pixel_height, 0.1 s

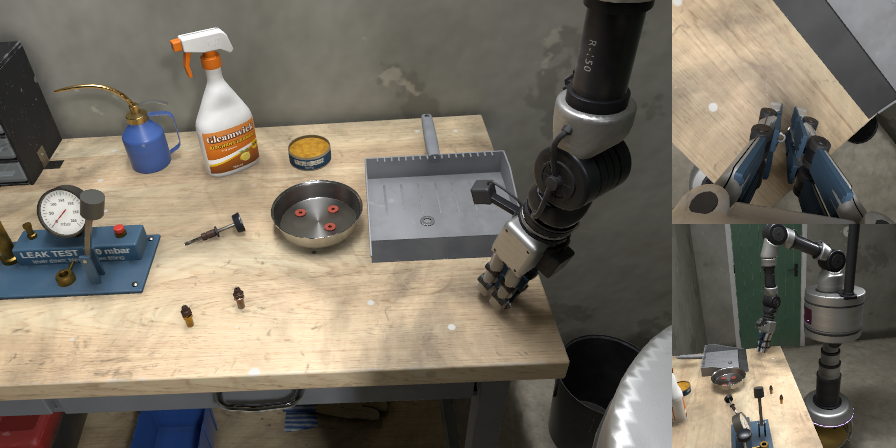R 188 629 582, -18 95 24, 81 0 59, 13. Camera 657, -4 65 76, 100 7 0

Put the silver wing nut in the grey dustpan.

R500282036500500500487
